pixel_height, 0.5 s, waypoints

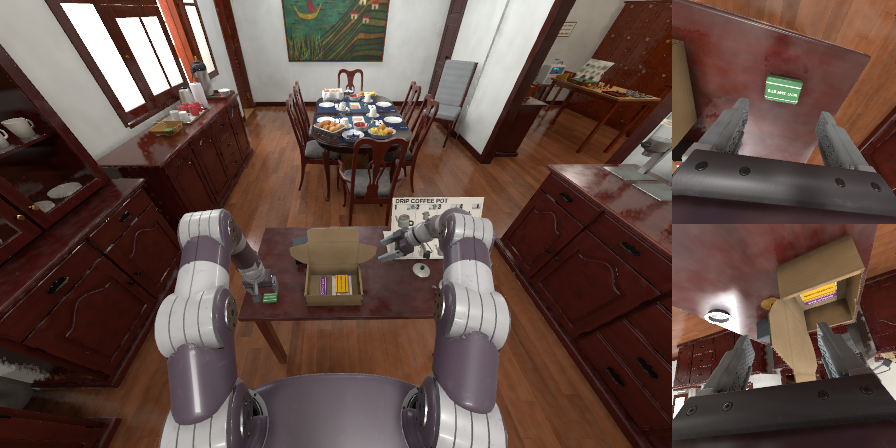R 187 683 562, -65 74 16, -24 0 -97, 75. L -278 788 453, -1 99 14, -100 0 -8, 80. Base. Camera 888, 0 69 72, 100 0 0

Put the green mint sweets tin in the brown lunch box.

R383249206 L269296017500500500500 B500500500
